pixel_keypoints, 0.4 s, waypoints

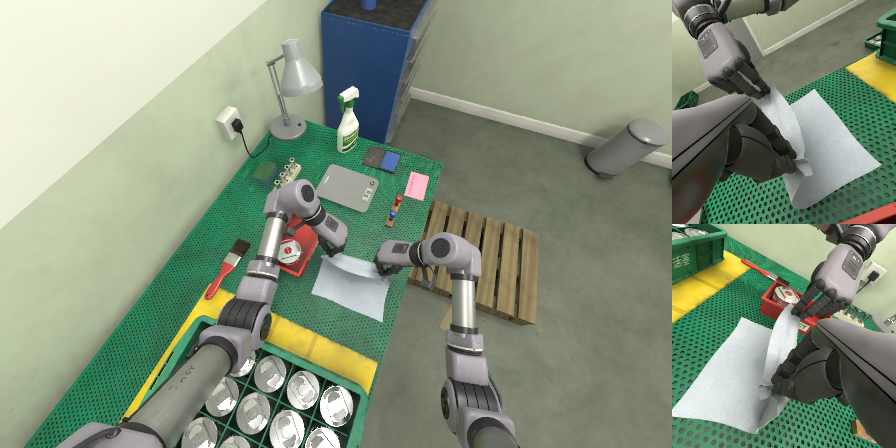R 140 142 722, -7 59 81, -89 -41 22, 0, tips 14 41 125, 21 50 125, 5 51 126, -12 43 56, -28 40 51. L -17 88 750, -7 59 80, -94 -31 14, 0, tips 14 -39 125, 21 -50 126, 5 -46 125, -12 -43 56, -28 -40 51. Base. Head 6 63. Camera 823, 0 -45 -89

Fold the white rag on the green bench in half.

R566514528556551519550547519t507542476i498478489m500481487r500500500l500500500 L505483526497519518505524517t508458476i498523489m500518488r500500500l500500500 B500500500
